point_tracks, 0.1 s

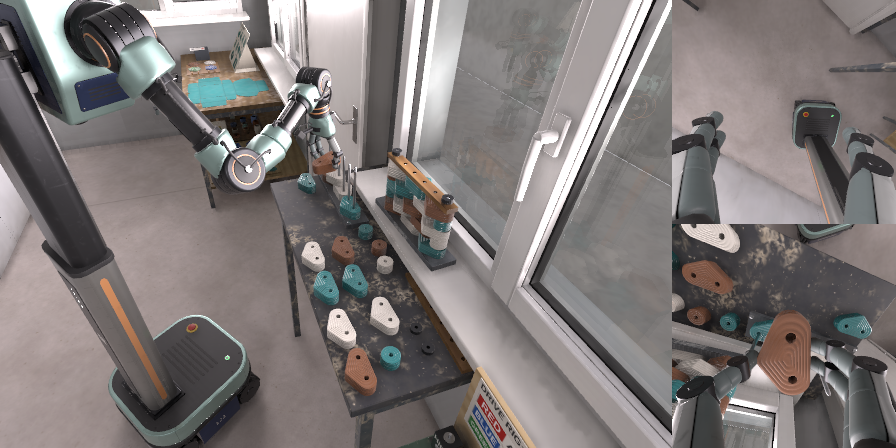R -25 -188 1155, 13 72 68, -64 -46 61, 52, tips 0 -36 145, 12 33 146, -12 33 146. L -619 -408 1483, 0 78 62, 78 39 -49, 126, tips 0 75 145, 12 -74 147, -12 -74 147. Base. Camera 782, 0 -78 -62
0: (320.0, 121.7, 1.073)
1: (334.3, 163.2, 1.133)
2: (318.7, 154.3, 1.177)
3: (0.000, -0.036, 0.145)
4: (0.012, 0.033, 0.146)
5: (-0.012, 0.033, 0.146)
10: (160.8, 82.0, 1.408)
11: (181.2, 119.3, 1.448)
12: (158.6, 109.4, 1.519)
13: (0.000, 0.075, 0.145)
14: (0.012, -0.074, 0.147)
15: (-0.012, -0.074, 0.147)
base: (0.000, 0.000, 0.000)

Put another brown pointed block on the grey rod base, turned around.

0: (321.6, 118.0, 1.073)
1: (335.1, 158.0, 1.139)
2: (320.4, 152.5, 1.170)
3: (0.000, -0.012, 0.139)
4: (0.012, 0.016, 0.143)
5: (-0.012, 0.017, 0.142)
10: (160.7, 82.0, 1.408)
11: (181.1, 119.3, 1.447)
12: (158.5, 109.4, 1.519)
